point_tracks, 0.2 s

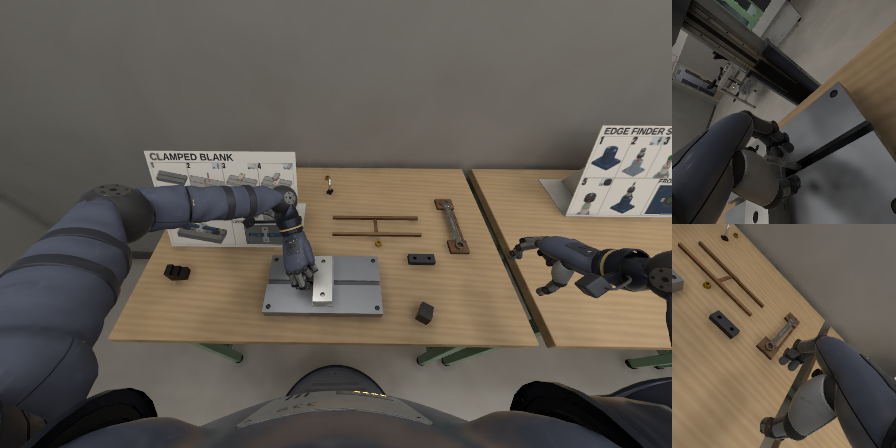R 426 106 533, 0 59 80, -19 -79 58, 69, tips 15 4 125, 24 89 126, 7 89 125, -10 41 66, -22 39 60. L -90 147 667, 23 67 71, -11 -70 70, 28, tips 15 -25 124, 24 -68 125, 6 -69 125, -10 -40 64, -21 -39 58. Base. Camera 683, 0 -59 -80
0: (570.9, 242.1, 0.437)
1: (541.9, 290.3, 0.507)
2: (515.4, 253.5, 0.559)
3: (0.015, 0.004, 0.125)
4: (0.024, 0.089, 0.126)
5: (0.007, 0.089, 0.125)
6: (-0.010, 0.041, 0.066)
7: (-0.022, 0.039, 0.060)
10: (286.0, 250.9, 0.583)
11: (302.2, 269.1, 0.684)
12: (302.5, 284.1, 0.651)
13: (0.015, -0.025, 0.124)
14: (0.024, -0.068, 0.125)
15: (0.006, -0.069, 0.125)
16: (-0.010, -0.040, 0.064)
17: (-0.021, -0.039, 0.058)
base: (0.000, 0.000, 0.000)

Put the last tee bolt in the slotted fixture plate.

0: (571.1, 242.2, 0.436)
1: (542.1, 290.4, 0.507)
2: (515.4, 253.5, 0.559)
7: (-0.021, 0.039, 0.060)
10: (285.9, 251.0, 0.582)
11: (302.1, 268.6, 0.685)
12: (302.4, 284.8, 0.649)
13: (0.015, -0.024, 0.124)
14: (0.025, -0.070, 0.126)
15: (0.006, -0.071, 0.125)
16: (-0.010, -0.040, 0.065)
17: (-0.021, -0.039, 0.059)
